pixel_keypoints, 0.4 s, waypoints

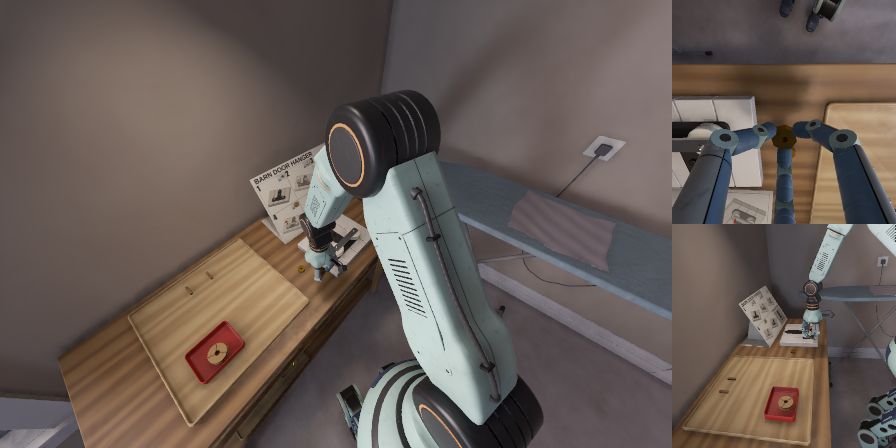R -49 160 772, 0 66 75, -94 25 -22, 23, tips 0 -18 146, 17 10 146, -18 11 146. Base. Camera 790, 0 -66 -75

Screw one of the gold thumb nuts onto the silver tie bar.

R495498560500529551492533556t500513493i486490492m514490492 B500500500
